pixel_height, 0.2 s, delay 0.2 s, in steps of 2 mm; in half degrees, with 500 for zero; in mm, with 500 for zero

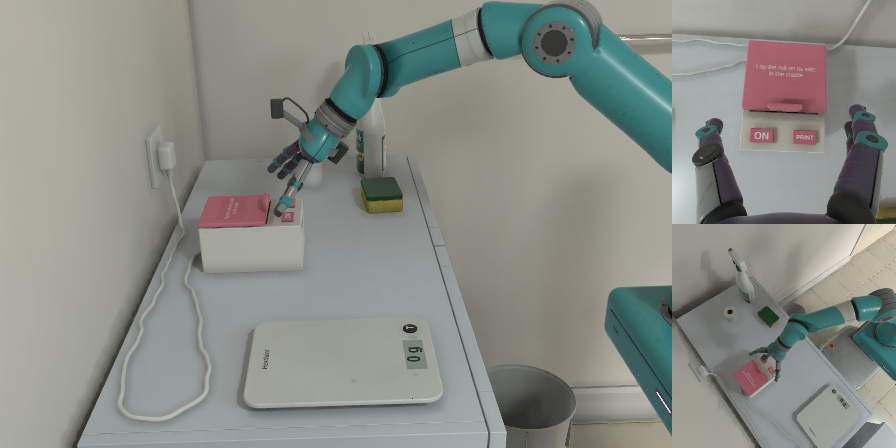R -100 409 1045, -64 77 0, -9 -7 99, 106, tips 0 -70 118, 10 69 119, -10 69 119. Camera 1320, -1 41 91, 100 3 0

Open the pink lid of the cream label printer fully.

R263205442500500500500i500500500m500500500
